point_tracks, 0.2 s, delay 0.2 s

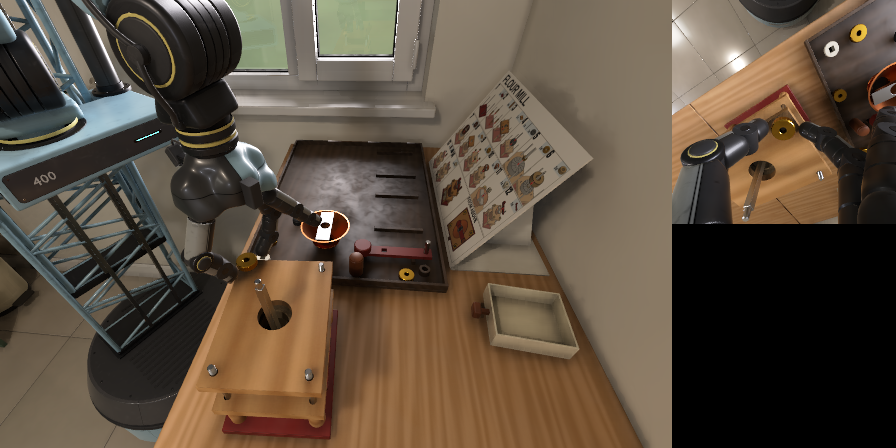R -132 46 468, 2 75 66, 63 -52 57, 37, tips 0 -31 176, 30 114 166, 0 29 178, -30 117 163. Camera 1364, -3 -75 -66
0: (223.7, 186.4, 0.390)
1: (228.4, 266.4, 0.452)
2: (259.4, 243.8, 0.485)
3: (0.000, -0.031, 0.176)
4: (0.030, 0.114, 0.166)
5: (0.000, 0.029, 0.178)
6: (-0.030, 0.117, 0.163)

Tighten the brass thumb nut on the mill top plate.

0: (224.2, 186.6, 0.390)
1: (242.5, 269.7, 0.447)
2: (246.6, 241.2, 0.490)
4: (0.030, 0.125, 0.157)
5: (0.000, 0.028, 0.178)
6: (-0.030, 0.125, 0.158)
